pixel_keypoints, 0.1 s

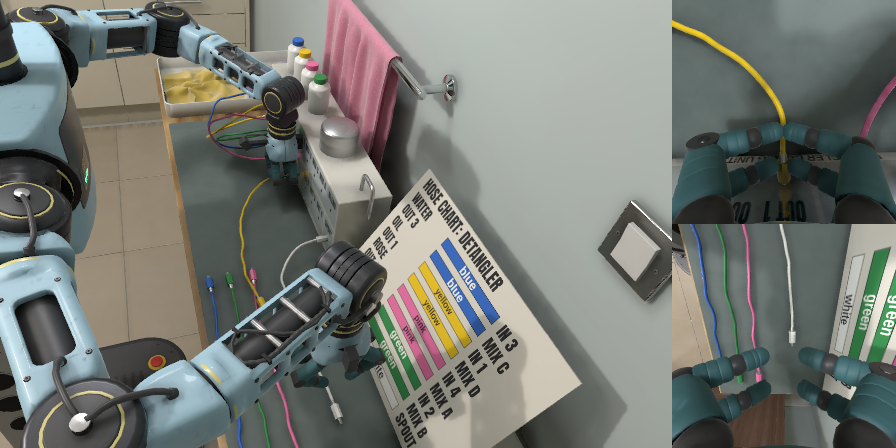R -7 219 752, -10 71 69, 94 -17 31, 24, tips 19 -20 109, 19 20 109, -19 20 109, -19 -20 109. L -130 -100 1186, -11 71 69, -27 -69 67, 0, tips 19 6 110, 19 -8 110, -19 -12 108, -19 11 108. Base. Camera 1590, 10 -71 -69

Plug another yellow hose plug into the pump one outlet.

R503651500t500500500i500501499m500500500r500499499 L445370500443430500444438500t500495496i500506496m500503499r500496498 B500500500
